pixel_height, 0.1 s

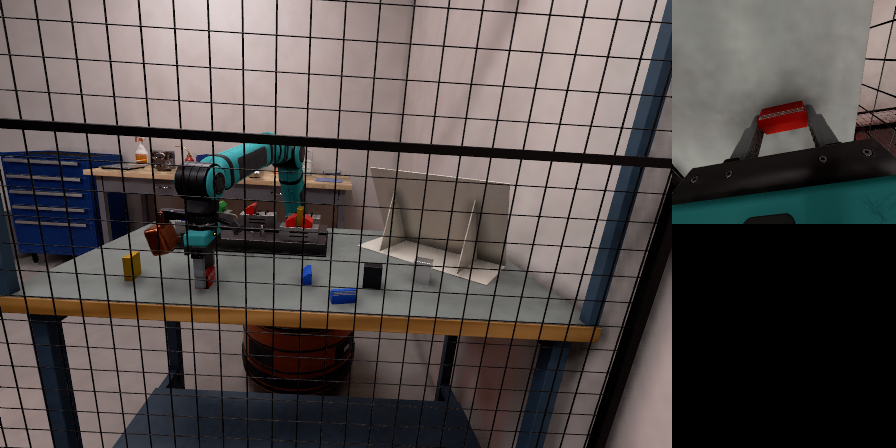R -287 329 706, 0 100 0, 6 0 -100, 56. Base. Camera 346, 1 25 97, 100 -6 0

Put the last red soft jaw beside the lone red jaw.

R206267038500492500490 B500500500
